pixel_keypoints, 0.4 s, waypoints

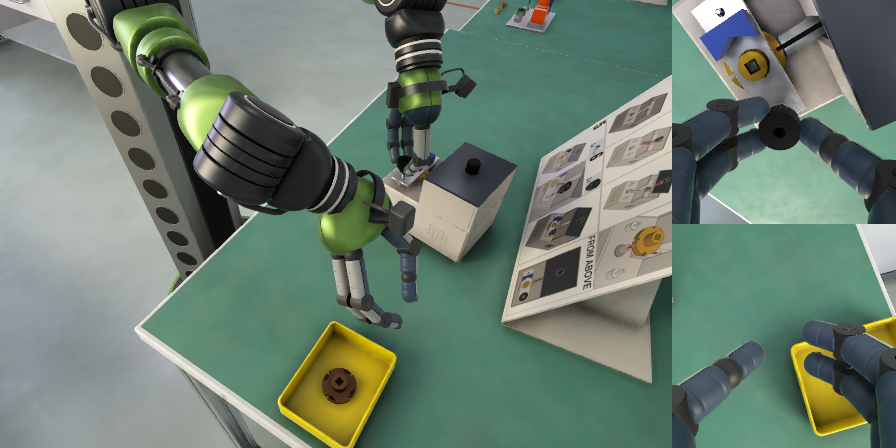R 68 88 449, 43 85 31, -68 52 -51, 24, tips 0 -21 145, 12 20 146, -12 20 146. L 110 -98 621, 0 67 74, 22 72 -66, 17, tips 0 17 144, 12 -17 146, -12 -18 146. Base. Camera 522, 0 -67 -74

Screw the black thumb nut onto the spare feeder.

R515479500t500500500m500499500 L580307509571417516566404500t500491497i500508498m500507498 B500500500
